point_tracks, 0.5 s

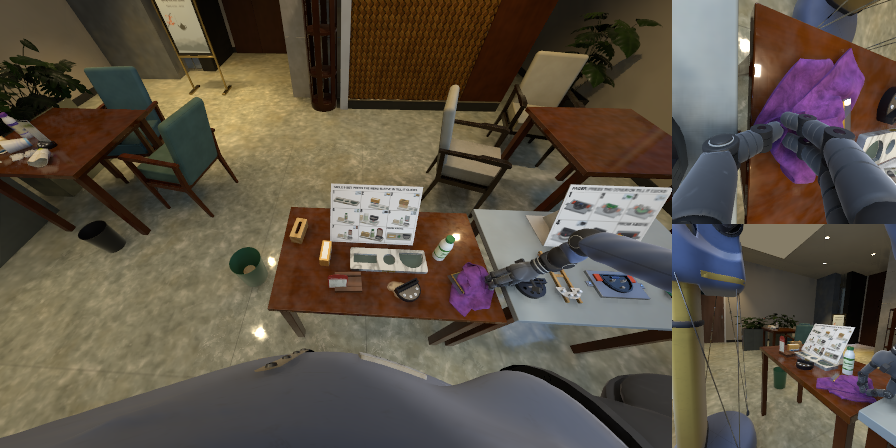R 679 260 972, -43 54 72, -90 -26 -34, 0, tips 0 -12 175, 15 5 178, -15 8 178. Base. Camera 1743, -1 -60 -80
0: (519.6, 272.2, 0.886)
1: (492.9, 283.3, 0.976)
2: (489.8, 282.5, 0.969)
3: (0.000, -0.012, 0.175)
4: (0.015, 0.005, 0.178)
5: (-0.015, 0.008, 0.178)
base: (0.000, 0.000, 0.000)

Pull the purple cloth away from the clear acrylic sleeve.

0: (521.6, 270.3, 0.873)
1: (500.2, 283.1, 0.974)
2: (486.3, 280.1, 0.945)
3: (0.000, -0.057, 0.179)
4: (0.015, 0.052, 0.181)
5: (-0.015, 0.056, 0.181)
